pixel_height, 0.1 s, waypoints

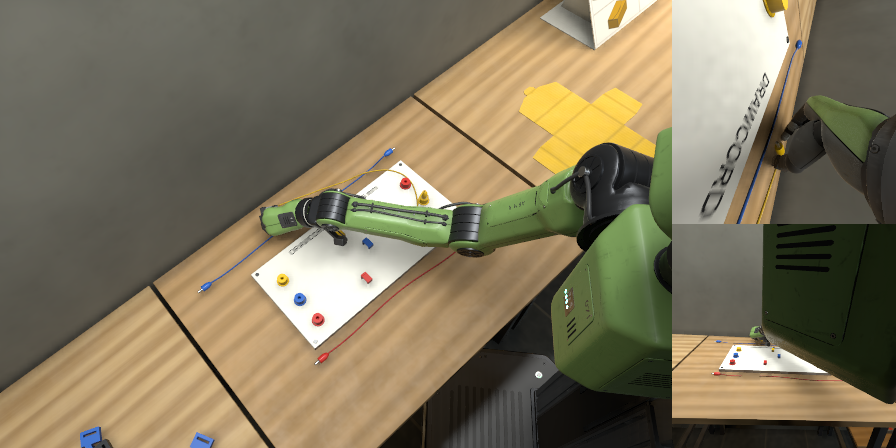R -215 1091 668, -30 67 68, -91 0 -40, 16, tips 15 25 125, 15 69 126, 6 43 74, -10 40 66. Base. Camera 1104, -6 86 50, 100 6 0

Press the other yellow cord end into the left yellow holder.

R275215012500500500498t500503500i499497499m500500500r500500499
